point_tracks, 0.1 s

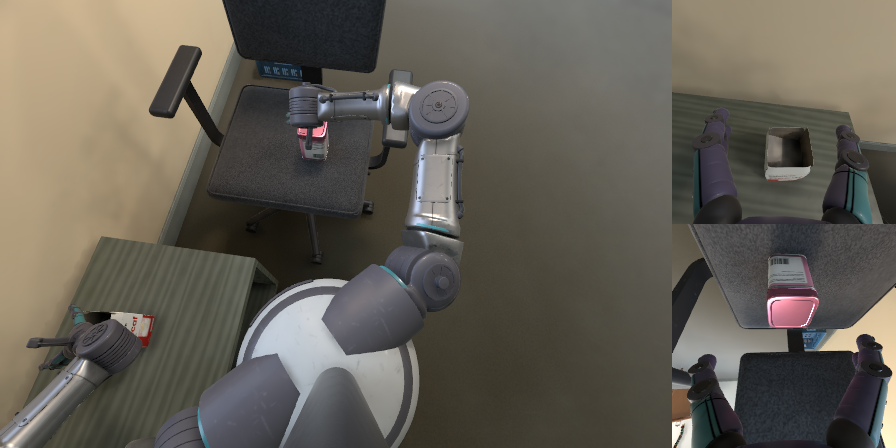R -51 -243 690, 0 -23 97, -100 -1 0, 83, tips 0 -60 89, 8 60 91, -8 59 90. L -494 203 532, -88 9 47, 10 -93 36, 83, tips 0 50 96, 8 -49 97, -8 -49 97. Camera 814, 0 -36 -93
0: (308.4, 111.5, 0.573)
1: (335.2, 119.1, 0.690)
2: (291.0, 118.5, 0.690)
3: (0.000, -0.060, 0.089)
4: (0.008, 0.060, 0.091)
5: (-0.008, 0.059, 0.090)
10: (93.4, 342.2, 0.476)
11: (72.5, 306.1, 0.551)
12: (47.7, 367.2, 0.514)
13: (0.000, 0.050, 0.096)
14: (0.008, -0.049, 0.097)
15: (-0.008, -0.049, 0.097)

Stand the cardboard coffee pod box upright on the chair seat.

0: (318.3, 103.3, 0.539)
1: (342.7, 111.3, 0.657)
2: (296.2, 113.8, 0.655)
4: (0.008, 0.060, 0.090)
10: (93.5, 342.2, 0.476)
11: (72.6, 306.1, 0.551)
12: (47.7, 367.3, 0.514)
